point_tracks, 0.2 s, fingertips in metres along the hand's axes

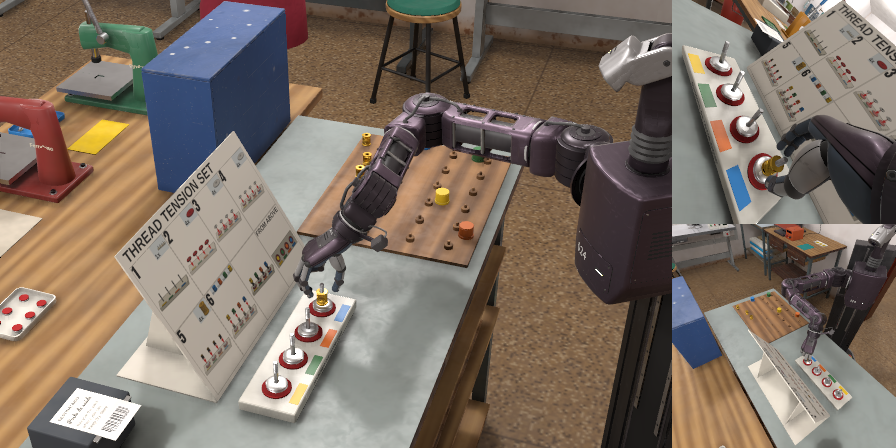R -24 115 1704, 2 83 56, -98 12 -14, 34, tips 12 16 104, 20 62 105, 5 63 105, -8 34 55, -18 33 50. Base. Camera 1127, -2 -82 -57
0: (319.6, 232.1, 1.636)
1: (336.1, 285.4, 1.707)
2: (306.5, 289.2, 1.700)
3 thumb: (0.012, 0.016, 0.104)
4 index: (0.020, 0.062, 0.105)
5 middle: (0.005, 0.063, 0.105)
6 ring: (-0.008, 0.034, 0.055)
7 little: (-0.018, 0.033, 0.050)
base: (0.000, 0.000, 0.000)

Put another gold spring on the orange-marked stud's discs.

0: (320.9, 212.3, 1.632)
1: (337.6, 266.4, 1.704)
2: (307.6, 270.2, 1.696)
3 thumb: (0.012, 0.015, 0.104)
4 index: (0.020, 0.063, 0.105)
